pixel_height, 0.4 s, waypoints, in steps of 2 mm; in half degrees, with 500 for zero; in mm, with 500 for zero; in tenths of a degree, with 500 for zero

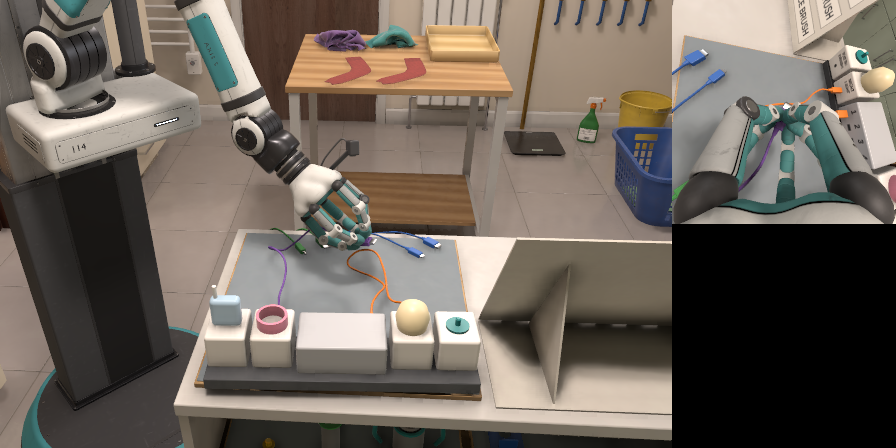R 40 599 924, 70 63 -33, -64 36 -67, 11, tips 0 -13 143, 8 -3 142, 6 9 143, -4 16 145, -13 -10 144. Base. Camera 1560, 0 53 85, 100 0 0

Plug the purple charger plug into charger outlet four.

R341253481492549502490t500504498i496502498m496494497r502487494l510510494 B500500500
